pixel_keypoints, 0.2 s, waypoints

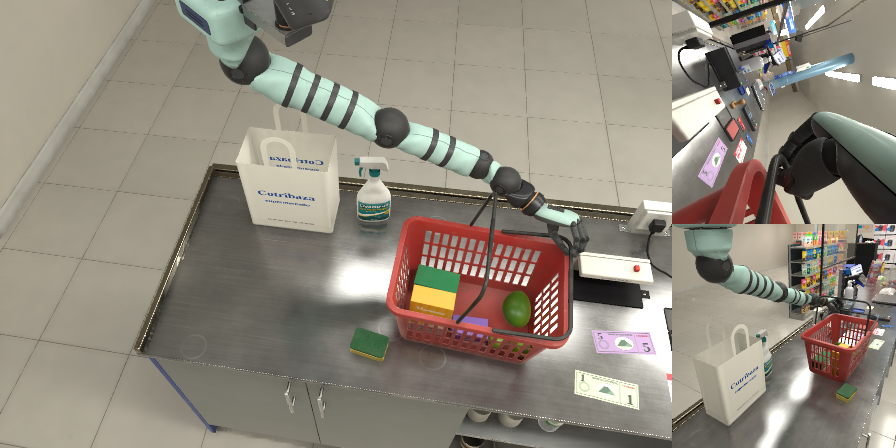R 585 66 1341, 28 94 19, 89 -18 -42, 2, tips 15 39 123, 21 54 124, 5 59 125, -12 56 122, -30 54 109. Base. Camera 1402, -4 -59 -81

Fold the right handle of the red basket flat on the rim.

R721472503724541504736538502t500498500i500502500m500502500r500502500l499503500 B500500500
